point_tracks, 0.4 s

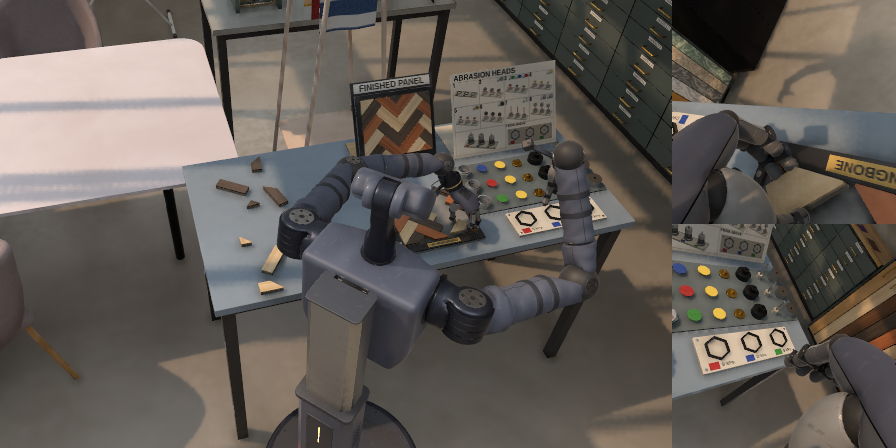R 581 -94 1757, -5 69 72, 52 -59 61, 96, tips 15 -12 123, 21 106 124, 4 106 125, -13 107 122, -28 104 102. L 400 1 2097, -5 70 72, -88 -36 30, 30, tips 15 -24 124, 24 -69 125, 7 -69 125, -10 -43 55, -22 -42 50. Base. Camera 1530, 5 -69 -72
0: (565.4, 153.5, 1.671)
1: (544.9, 200.4, 1.722)
2: (558.8, 176.1, 1.792)
3: (0.015, -0.012, 0.123)
4: (0.021, 0.106, 0.124)
5: (0.004, 0.106, 0.125)
6: (-0.013, 0.107, 0.122)
7: (-0.028, 0.104, 0.102)
10: (467.4, 196.0, 2.011)
11: (452.9, 220.4, 2.105)
12: (467.7, 226.1, 2.090)
13: (0.015, -0.024, 0.124)
14: (0.024, -0.069, 0.125)
15: (0.007, -0.069, 0.125)
16: (-0.010, -0.043, 0.055)
17: (-0.022, -0.042, 0.050)
base: (0.000, 0.000, 0.000)

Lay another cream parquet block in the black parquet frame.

0: (565.4, 153.5, 1.671)
1: (544.9, 200.5, 1.722)
2: (558.9, 176.1, 1.792)
10: (462.3, 196.2, 2.020)
11: (454.8, 223.2, 2.108)
12: (465.4, 226.2, 2.095)
13: (0.018, -0.041, 0.120)
14: (0.023, -0.059, 0.123)
15: (0.006, -0.060, 0.122)
16: (-0.010, -0.044, 0.055)
17: (-0.021, -0.041, 0.051)
